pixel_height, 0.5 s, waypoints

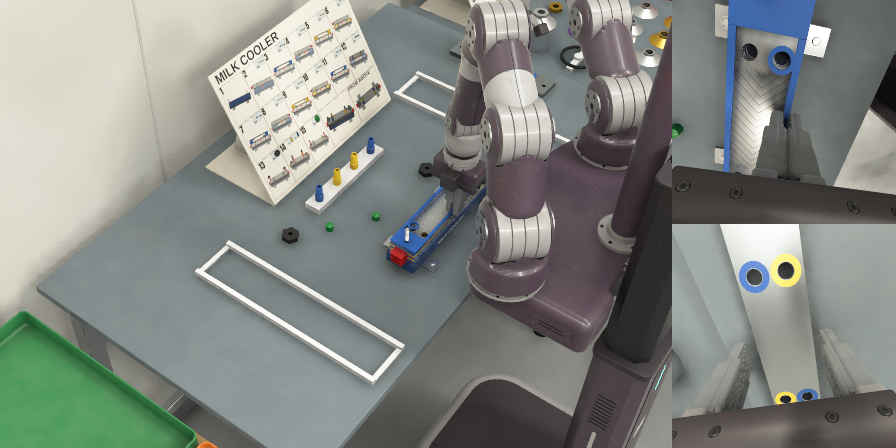R 398 1411 1840, 0 100 0, -64 0 -77, 68. L 235 1373 1328, 0 100 0, 80 0 -60, 5. Base. Camera 1445, 0 73 68, 100 0 0

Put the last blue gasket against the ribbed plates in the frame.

R503063021 L454206065500500500499
